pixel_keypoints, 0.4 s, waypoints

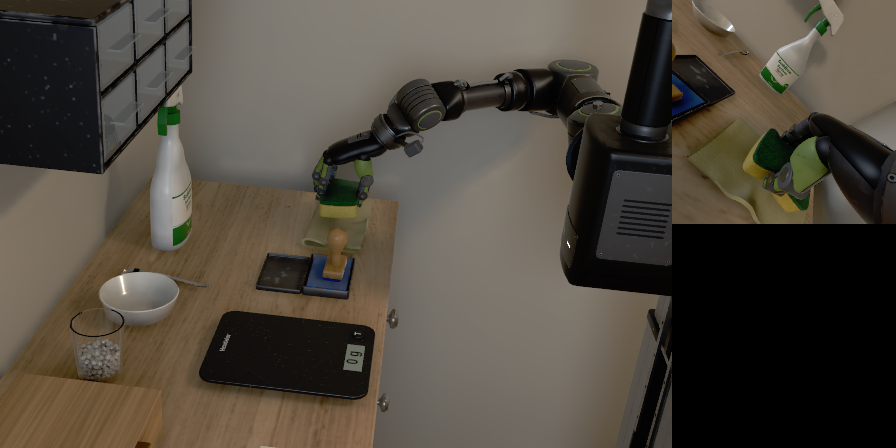R 3 -51 1572, -16 88 45, -98 -20 3, 49, tips 17 14 113, 25 80 114, 6 78 115, -11 75 112, -28 71 99. Camera 713, 6 -89 -44

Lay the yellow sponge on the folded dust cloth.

R512378506515476506486467506t499507499i500499500m500498499r500498500l499503500
